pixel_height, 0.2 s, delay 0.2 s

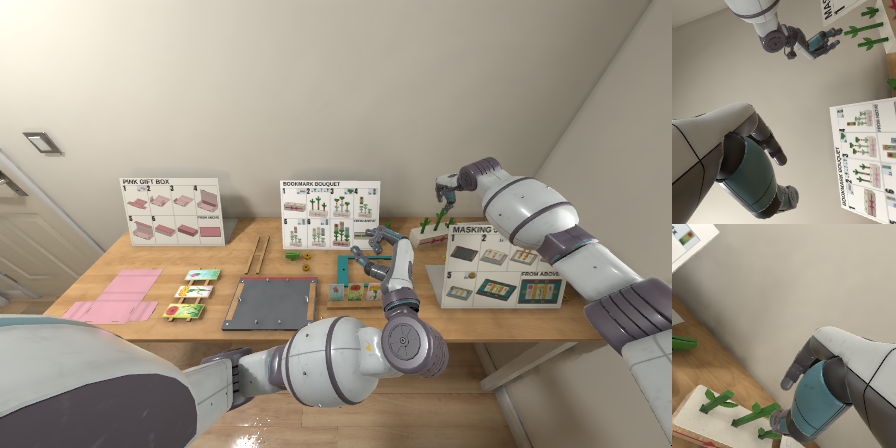R 435 537 732, 22 96 14, -15 -10 98, 17, tips 21 31 153, 23 84 155, 8 54 93. L 70 398 379, -62 23 75, -64 41 -65, 19, tips 21 -31 153, 22 -86 155, 9 -55 92. Base. Head 19 42. Camera 752, 0 66 75, 100 0 0

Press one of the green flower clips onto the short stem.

R432199232499515500501t500500500i499500500m500500500 L364242354500500500501t500500500i500500500m500500500 B500500500
